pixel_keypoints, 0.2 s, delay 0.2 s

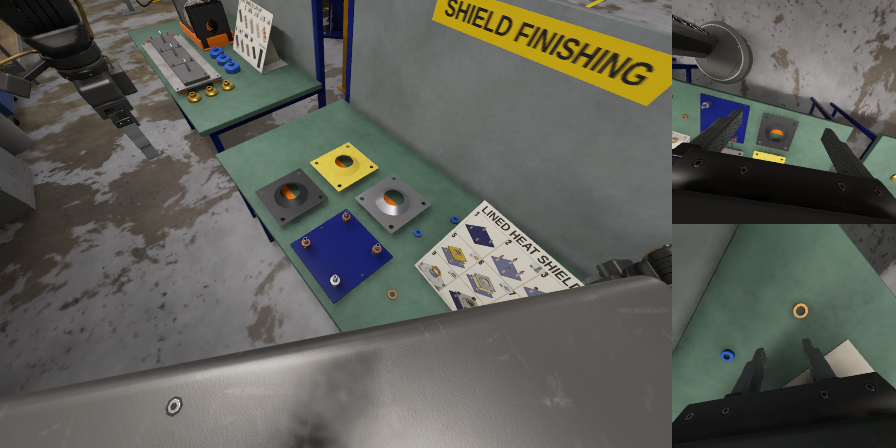R 707 197 662, 0 53 85, 0 85 -53, 50. L -388 -175 472, 0 53 85, -64 -65 41, 110. Base. Head -10 58. Camera 771, 0 -53 -85

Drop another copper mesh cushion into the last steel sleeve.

R812613492756609494771649493 L251270501 B500500500
